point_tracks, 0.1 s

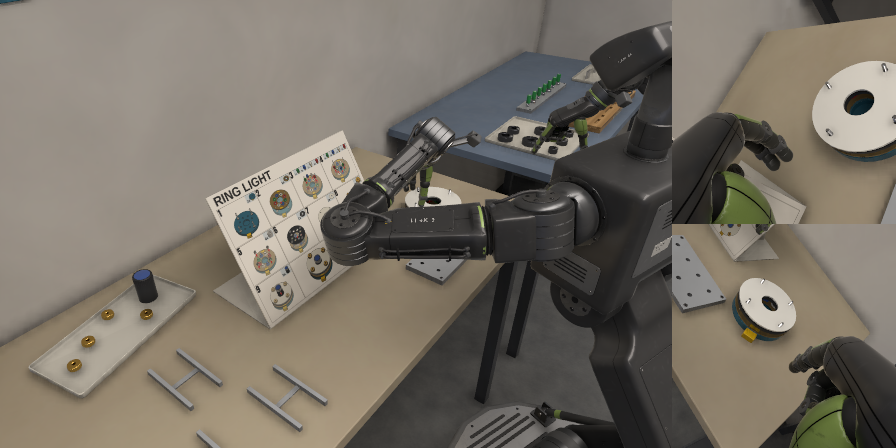R 562 -183 1291, 1 84 54, -98 -11 19, 72, tips 15 -12 123, 15 105 124, 7 44 75, -10 40 67, -21 39 59. L 191 -74 1232, 2 82 57, 26 54 -80, 59, tips 15 -10 124, 24 -83 125, 7 -84 126, -10 -40 66, -21 -39 60. Base. Camera 1614, -2 -83 -55
0: (569.5, 104.3, 1.226)
1: (577.5, 151.8, 1.282)
2: (539.0, 148.7, 1.300)
3: (0.015, -0.012, 0.123)
4: (0.015, 0.105, 0.124)
5: (0.007, 0.044, 0.075)
6: (-0.010, 0.040, 0.067)
7: (-0.021, 0.039, 0.059)
10: (417.8, 147.1, 1.164)
11: (420.8, 200.7, 1.201)
12: (408.1, 184.5, 1.264)
13: (0.015, -0.010, 0.124)
14: (0.024, -0.083, 0.125)
15: (0.007, -0.084, 0.126)
16: (-0.010, -0.040, 0.066)
17: (-0.021, -0.039, 0.060)
base: (0.000, 0.000, 0.000)

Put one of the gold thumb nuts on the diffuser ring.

3: (0.016, -0.012, 0.123)
4: (0.015, 0.106, 0.124)
10: (416.1, 147.7, 1.155)
11: (420.0, 201.7, 1.190)
12: (406.3, 185.7, 1.253)
13: (0.015, -0.009, 0.124)
14: (0.024, -0.084, 0.125)
